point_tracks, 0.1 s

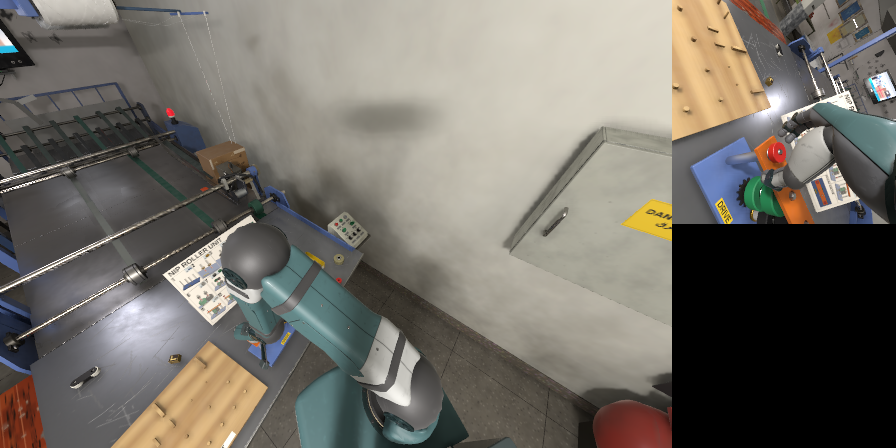R -283 390 780, 4 53 84, -99 -11 11, 57, tips 16 11 124, 24 83 126, 6 83 126. Base. Camera 993, 0 -72 -69
0: (240.0, 330.7, 0.678)
1: (264.1, 336.9, 0.776)
2: (243.2, 333.3, 0.784)
3: (0.016, 0.011, 0.124)
4: (0.024, 0.083, 0.126)
5: (0.006, 0.083, 0.126)
base: (0.000, 0.000, 0.000)

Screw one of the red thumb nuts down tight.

0: (239.9, 330.8, 0.679)
1: (262.8, 336.9, 0.776)
2: (244.3, 333.7, 0.784)
3: (0.015, 0.016, 0.124)
4: (0.024, 0.078, 0.125)
5: (0.006, 0.078, 0.125)
